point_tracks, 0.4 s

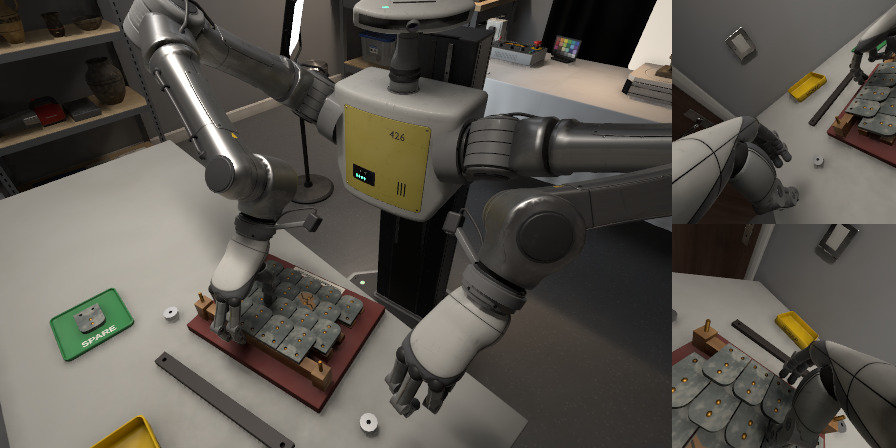R -139 156 648, 5 76 65, -53 57 -62, 66, tips 12 10 133, 26 92 136, 7 92 136, -11 44 71. L 109 198 478, 3 77 64, 79 -41 45, 35, tips 14 -25 134, 25 -76 135, 7 -77 135, -11 -43 71. Base. Camera 589, -4 -77 -64
0: (237.2, 267.0, 0.570)
1: (269.0, 297.6, 0.675)
2: (235.1, 334.4, 0.621)
3: (0.012, 0.010, 0.133)
4: (0.026, 0.092, 0.136)
5: (0.007, 0.092, 0.136)
6: (-0.011, 0.044, 0.071)
10: (435.3, 324.7, 0.400)
11: (437.1, 368.8, 0.490)
12: (406.7, 395.6, 0.465)
13: (0.014, -0.025, 0.134)
14: (0.025, -0.076, 0.135)
15: (0.007, -0.077, 0.135)
16: (-0.011, -0.043, 0.071)
base: (0.000, 0.000, 0.000)

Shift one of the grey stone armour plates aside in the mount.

0: (238.5, 268.3, 0.573)
1: (265.5, 303.4, 0.671)
2: (239.9, 330.8, 0.630)
3: (0.013, 0.015, 0.134)
4: (0.026, 0.086, 0.136)
5: (0.007, 0.085, 0.136)
10: (435.4, 324.8, 0.400)
11: (437.3, 368.7, 0.490)
12: (406.5, 395.7, 0.465)
13: (0.015, -0.025, 0.134)
